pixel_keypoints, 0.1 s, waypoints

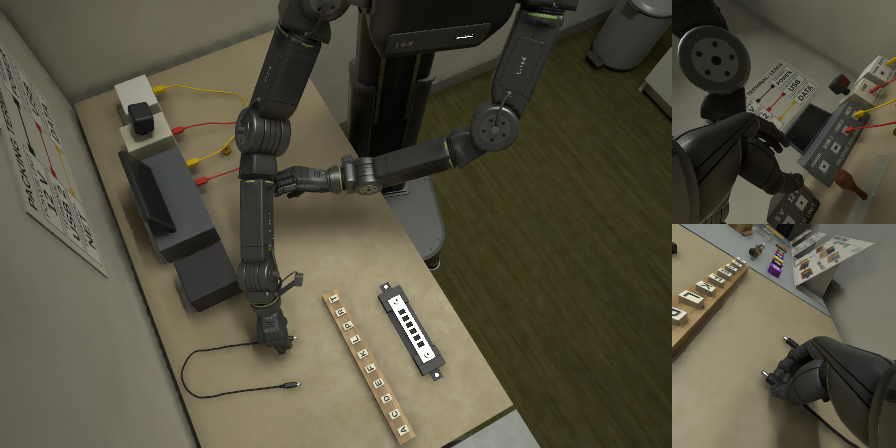R -116 261 1170, 11 41 91, 12 90 -42, 7, tips 13 31 105, 20 50 105, 6 50 105, -8 34 48, -18 34 44. L -124 -80 1198, -73 43 53, 68 39 62, 38, tips 13 -14 105, 18 -64 106, 3 -65 105, -10 -65 102, -23 -68 92. Base. Camera 1198, 1 -42 -91

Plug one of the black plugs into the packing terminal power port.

R437649491448660491449673493t503523490i498490496m498488495r500500500l500500500 L483410500452453493441444507t500487500i500512500m500512500r500512500l500515500 B500500500
